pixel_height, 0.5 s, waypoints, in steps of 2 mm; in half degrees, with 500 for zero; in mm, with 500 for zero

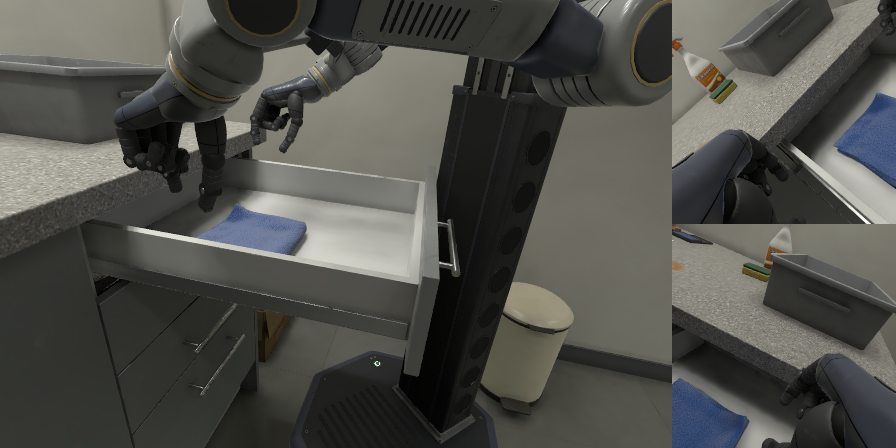R -114 148 688, -21 93 -30, -97 -17 16, 22, tips 15 21 125, 15 73 125, 6 44 74, -10 40 66, -22 39 60. L -151 139 375, -7 99 13, 82 13 -56, 22, tips 15 -21 124, 15 -73 125, 6 -43 74, -10 -41 66, -22 -39 60. Camera 1067, 3 41 91, 100 -7 0

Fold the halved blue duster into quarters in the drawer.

R270141459500500500499t500500500i500499500m500500500l500500500 L106223465517510481499t500500500i500500500m500500500r500500500l500500500
